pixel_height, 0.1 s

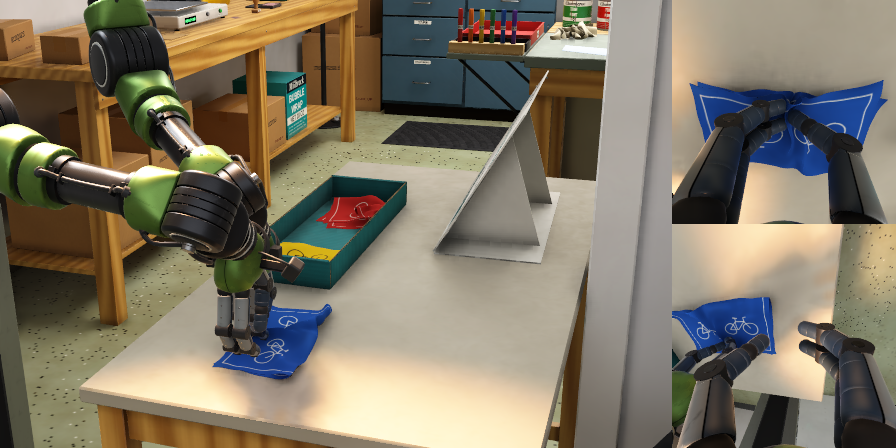R -115 536 1091, 7 98 20, -32 21 -93, 32, tips 0 -25 145, 12 24 147, -12 24 147. L -124 605 1246, 0 100 0, 33 0 95, 0, tips 0 13 144, 12 -5 145, -12 -3 146. Base. Camera 621, 0 34 94, 100 1 0

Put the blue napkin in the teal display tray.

R252331085500500500498t500502499i500498499m500499499 L256328015497500501500t500492496i500506497m500507497 B500500500
